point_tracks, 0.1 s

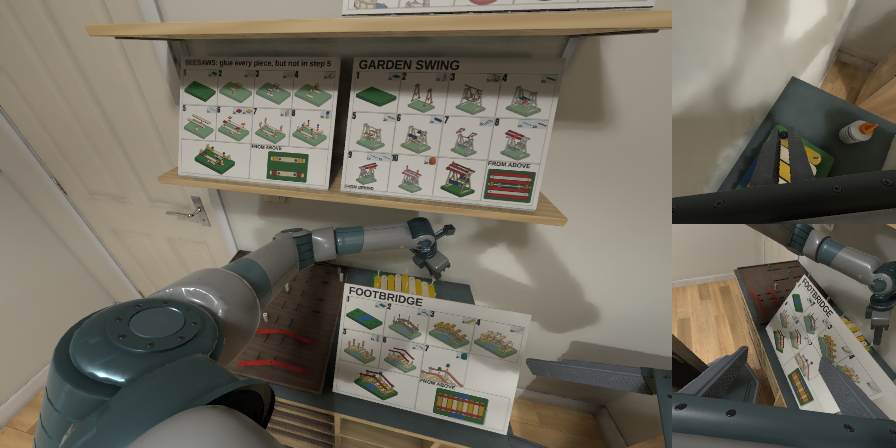R 271 249 333, -53 30 79, 66 -44 61, 113. L 343 172 832, 45 57 69, 44 53 -72, 12. Base. Head 42 36. Camera 742, 0 -81 -59
0: (673.7, 438.6, 0.238)
1: (521.7, 451.1, 0.293)
2: (538.1, 364.4, 0.373)
10: (427.8, 256.4, 0.749)
11: (437.6, 275.9, 0.820)
12: (430.8, 269.6, 0.843)
base: (0.000, 0.000, 0.000)
head: (0.732, 0.629)

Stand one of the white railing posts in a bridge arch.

0: (673.7, 438.3, 0.238)
1: (521.8, 451.0, 0.293)
2: (538.2, 364.3, 0.373)
10: (427.4, 258.2, 0.754)
11: (437.0, 277.2, 0.826)
12: (430.7, 271.4, 0.848)
